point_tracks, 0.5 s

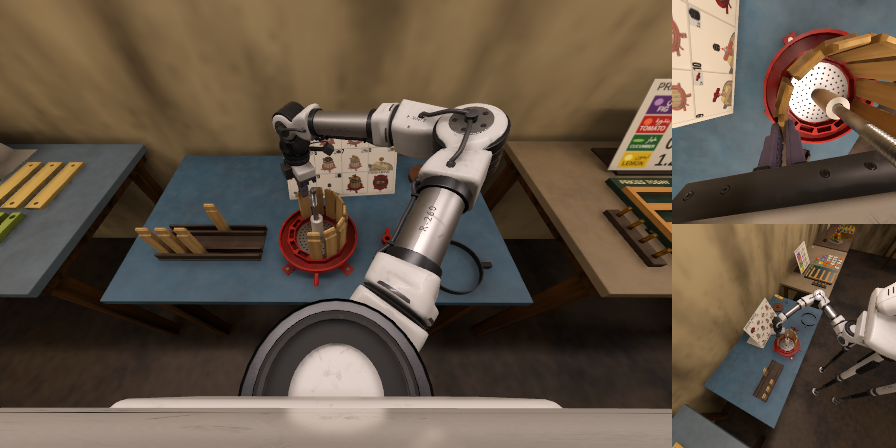R -98 -98 706, 1 58 81, 49 70 -51, 7. Base. Head 0 54. Camera 1465, 0 -58 -81
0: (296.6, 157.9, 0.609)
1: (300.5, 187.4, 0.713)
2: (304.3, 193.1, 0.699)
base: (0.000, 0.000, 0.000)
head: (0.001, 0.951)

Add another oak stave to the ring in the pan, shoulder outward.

0: (295.6, 153.3, 0.598)
1: (297.9, 181.4, 0.709)
2: (305.4, 192.3, 0.682)
